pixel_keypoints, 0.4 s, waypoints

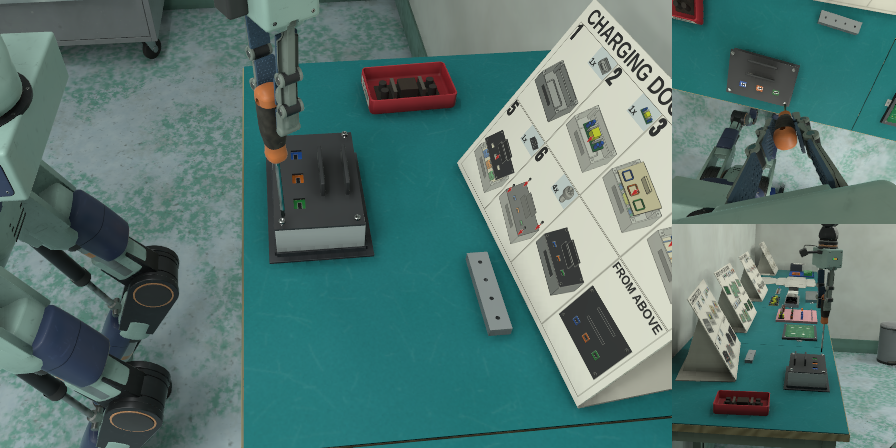R -66 -131 722, 0 68 73, 57 60 -56, 31. Base. Camera 687, 0 -68 -74

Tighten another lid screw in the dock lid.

R428176501428324481446324520 B500500500
